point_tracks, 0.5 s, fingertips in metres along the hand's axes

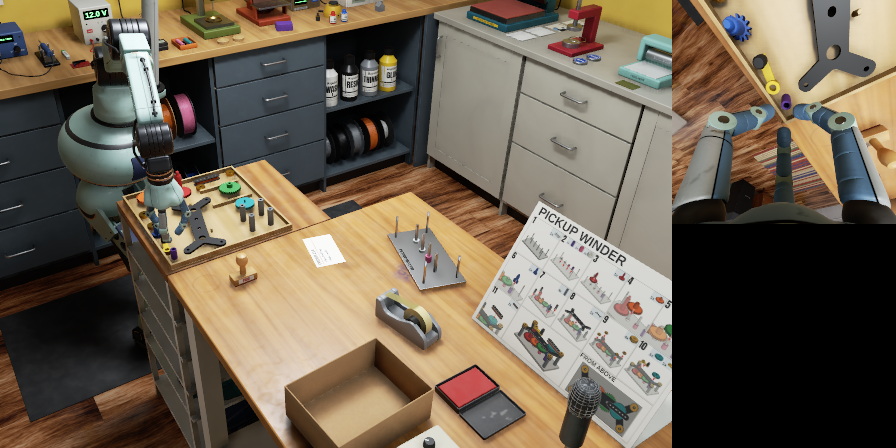R -408 21 1642, -1 83 56, 89 26 -37, 26, tips 0 -21 146, 18 10 147, -18 11 147. Base. Camera 1824, 1 -83 -56
0: (161.7, 189.4, 1.575)
1: (161.0, 228.9, 1.651)
2: (175.9, 233.9, 1.634)
3 thumb: (0.000, -0.021, 0.146)
4 index: (0.018, 0.010, 0.147)
5 middle: (-0.018, 0.011, 0.147)
base: (0.000, 0.000, 0.000)

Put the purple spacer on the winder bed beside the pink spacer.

0: (163.8, 197.9, 1.585)
1: (163.0, 236.8, 1.660)
2: (178.0, 241.9, 1.643)
3 thumb: (0.000, -0.021, 0.147)
4 index: (0.018, 0.011, 0.147)
